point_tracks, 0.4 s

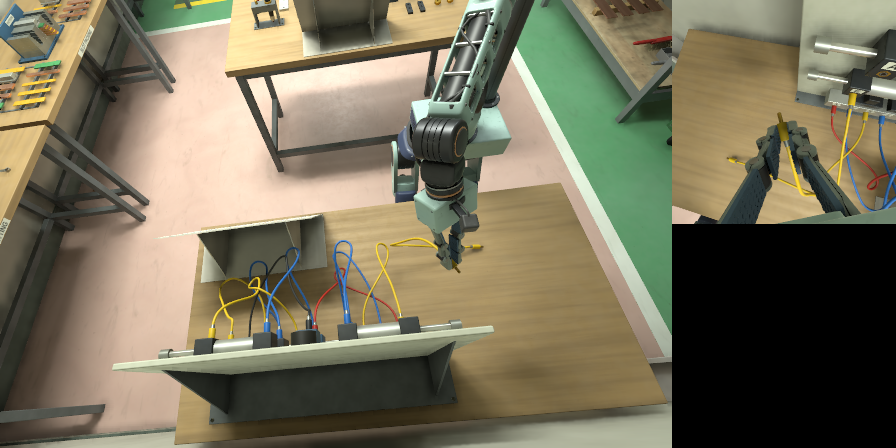R 243 70 675, 29 72 63, -85 50 -19, 13. Base. Camera 967, -11 -45 -89
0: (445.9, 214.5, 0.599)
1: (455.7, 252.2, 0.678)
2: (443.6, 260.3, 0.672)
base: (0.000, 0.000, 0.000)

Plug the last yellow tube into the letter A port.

0: (421.3, 231.8, 0.587)
1: (424.5, 273.6, 0.664)
2: (415.4, 276.1, 0.662)
